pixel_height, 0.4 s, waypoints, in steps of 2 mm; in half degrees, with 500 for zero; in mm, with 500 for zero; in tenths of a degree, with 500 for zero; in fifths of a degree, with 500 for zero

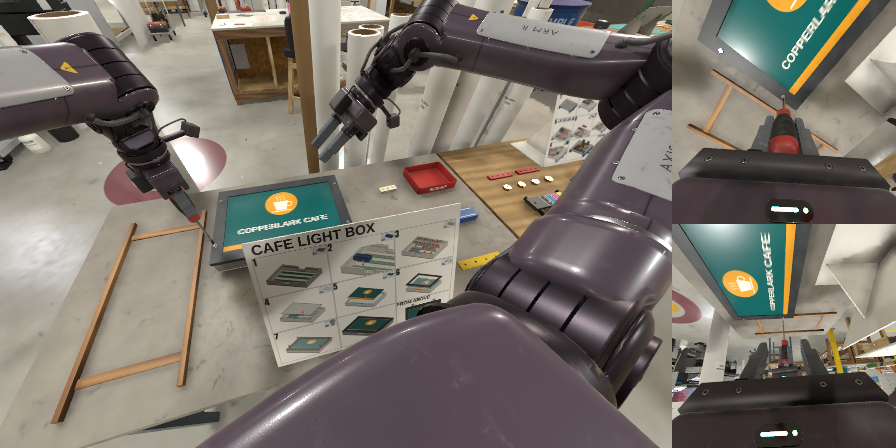R -32 275 438, -67 71 -23, 32 0 -95, 47. L -334 362 347, 0 100 0, 71 0 -70, 29. Base. Head -32 50. Camera 1461, 0 77 63, 100 0 0

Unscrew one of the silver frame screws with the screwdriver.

R320148593500500499500 L187207547500500500471
